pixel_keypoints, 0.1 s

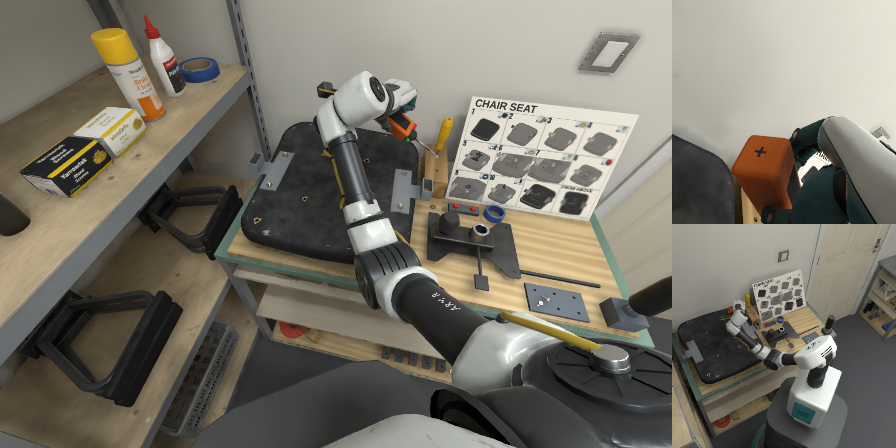R 140 -259 693, 30 28 91, 47 -88 12, 36, tips 14 20 124, 24 70 125, 6 70 125, -10 43 56, -22 42 51. Base. Head -20 50. Camera 677, 0 -63 -78

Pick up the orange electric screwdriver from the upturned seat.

R559280489558344497567324491t502534489i498483495m500484494r499500501l501500500 B500500500
